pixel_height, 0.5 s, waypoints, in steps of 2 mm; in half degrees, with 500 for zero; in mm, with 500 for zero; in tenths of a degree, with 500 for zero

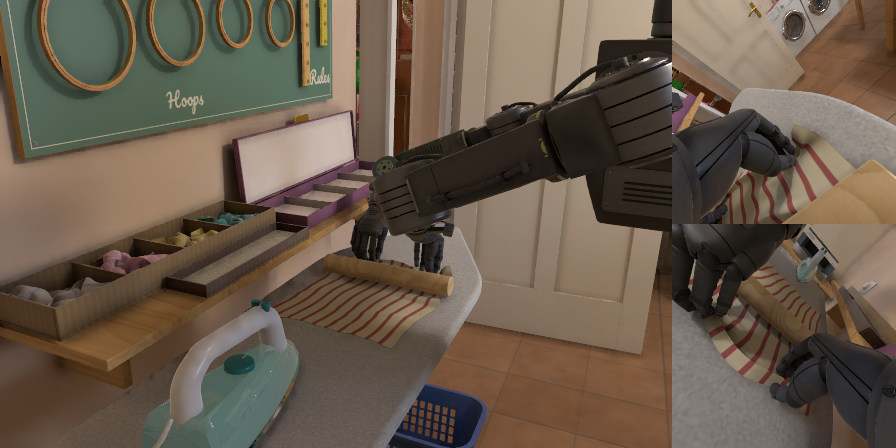R 85 475 1238, -2 100 -3, -50 -3 -86, 16, tips 13 27 103, 17 54 104, 4 57 104, -11 55 102, -23 57 92. L 202 474 1153, 0 100 0, -50 0 -86, 0, tips 13 -33 104, 18 -45 105, 3 -46 105, -10 -41 103, -23 -42 92. Base. Camera 1366, 0 30 95, 100 0 0

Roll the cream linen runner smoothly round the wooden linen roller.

R374258443499500500484t503526490i500484495m500489498r500494500l500493500 L430271446500500500501t500500500i500499500m500500500r500500500l500500500 B500500500
